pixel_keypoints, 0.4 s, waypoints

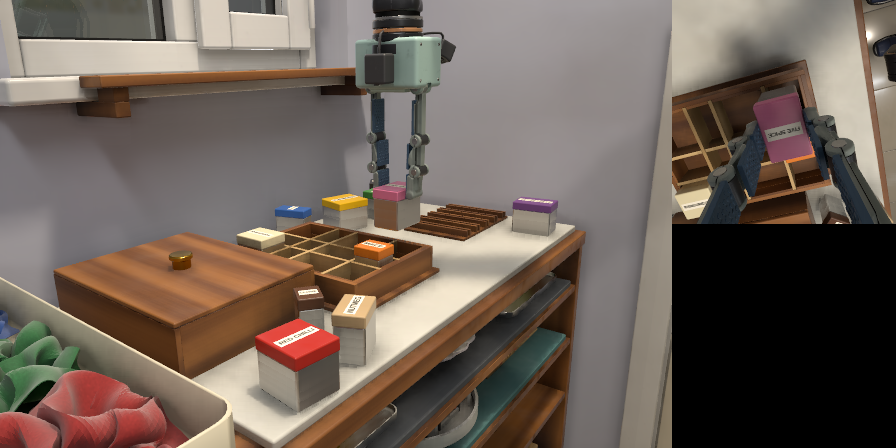R 83 -60 750, 3 96 28, 76 16 -63, 40. Camera 1080, -3 -96 -27

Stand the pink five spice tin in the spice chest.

R561304497545437492577443500
